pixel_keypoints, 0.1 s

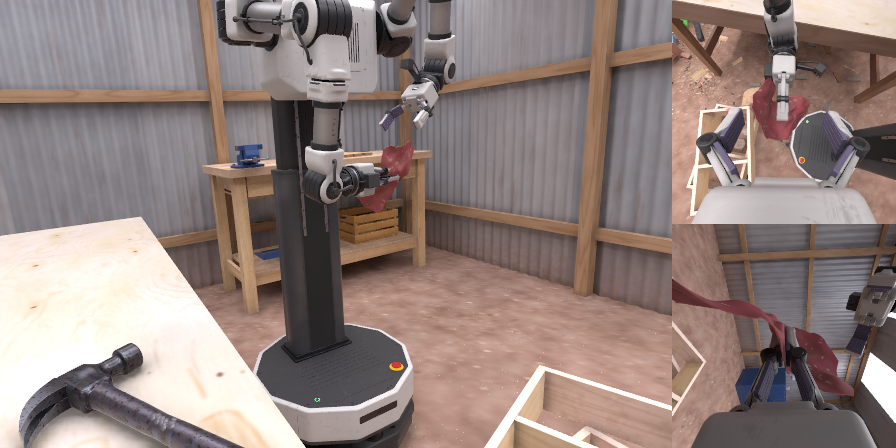R 137 -121 988, 76 -18 63, -6 -97 -21, 2. L 152 -237 983, -54 77 -34, -65 -12 75, 96. Camera 1035, -6 -97 -22

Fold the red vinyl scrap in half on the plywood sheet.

R519434500554434501554416499 L582312506542359504577355504
